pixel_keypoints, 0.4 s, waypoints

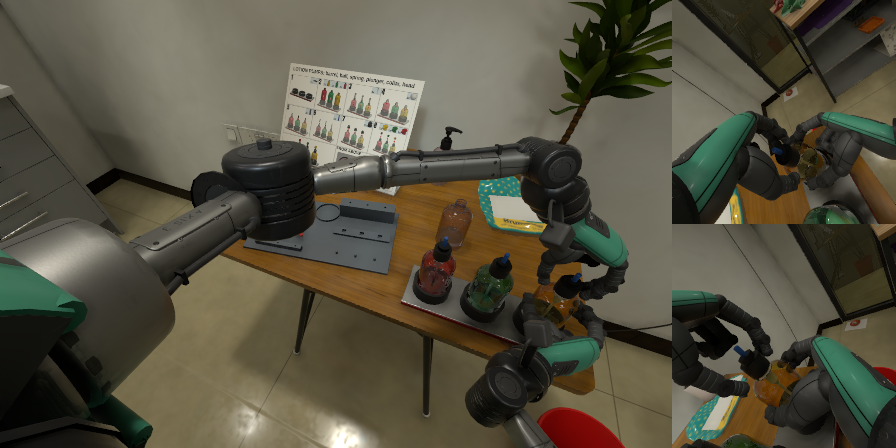R 366 136 495, 35 -47 81, 94 21 -28, 55, tips 15 8 124, 24 77 126, 6 78 125, -10 43 56, -22 41 51. L 358 93 462, 7 70 71, -92 -22 31, 39, tips 15 -20 124, 24 -74 125, 7 -74 126, -10 -40 65, -21 -39 59. Base. Head 27 39. Camera 1303, -5 -71 -71

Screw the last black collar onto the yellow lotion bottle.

R739713500697612496738628504t501515499i500494499m500493498r500500499l501499501 L773513498711599468743581532t500500500i500500500m500500500r500500500l500500500 B500500500
